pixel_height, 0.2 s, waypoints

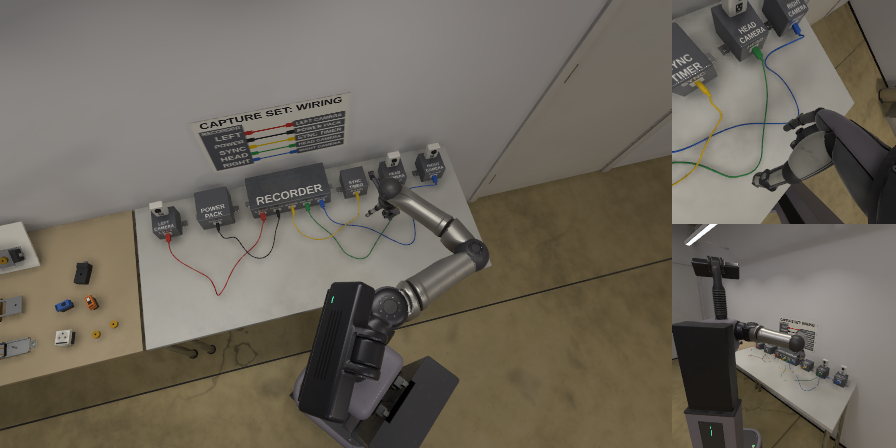R 160 1322 569, -51 85 -15, 82 53 21, 48, tips 13 -2 104, 13 81 105, 6 36 62, -8 34 55. Base. Camera 1514, 1 93 38, 100 -1 0

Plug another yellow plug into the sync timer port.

done
